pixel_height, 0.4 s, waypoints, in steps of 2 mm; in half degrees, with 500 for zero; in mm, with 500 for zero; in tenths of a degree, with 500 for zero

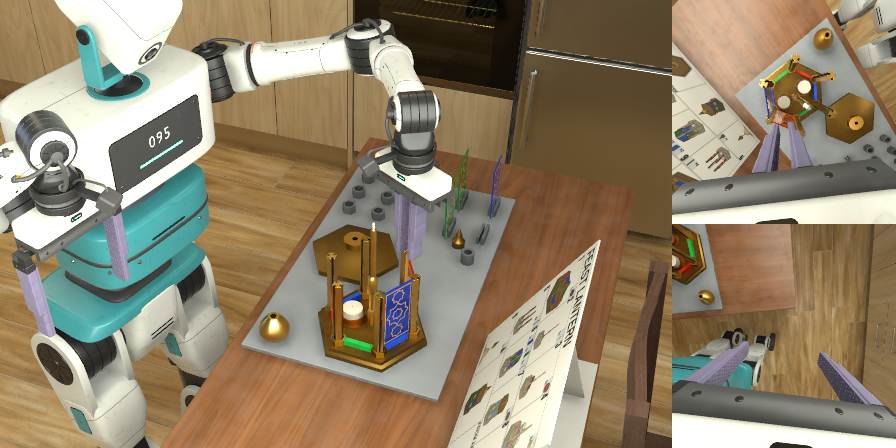R -360 830 917, 0 100 0, -57 0 -82, 128. L 113 919 1135, 0 100 0, -64 0 77, 16. Base. Camera 1997, -1 61 79, 100 1 0

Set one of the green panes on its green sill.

R084297584 L425211538500478501505 B500500500
